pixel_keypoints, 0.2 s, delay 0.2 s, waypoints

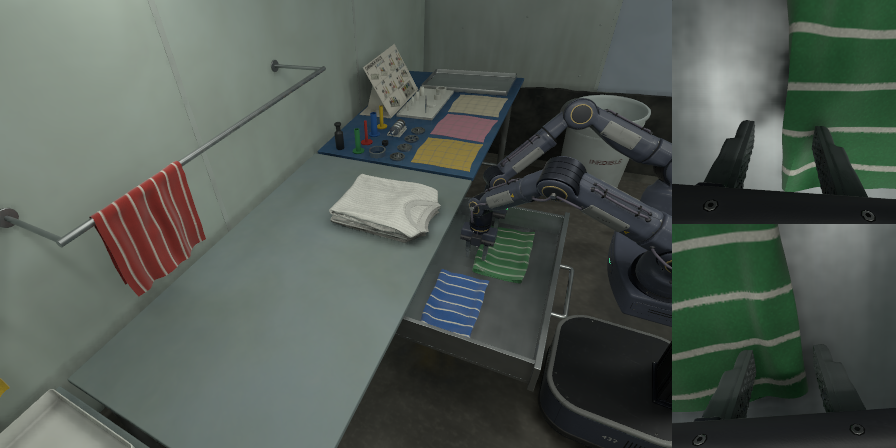R 579 14 1568, 10 78 61, -87 -23 44, 45. L 498 109 1459, 11 78 61, 87 23 -44, 45. Base. Camera 1772, -11 -78 -61

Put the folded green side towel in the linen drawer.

R652472508657512507640506507 L641511508647553507629546507 B500500500
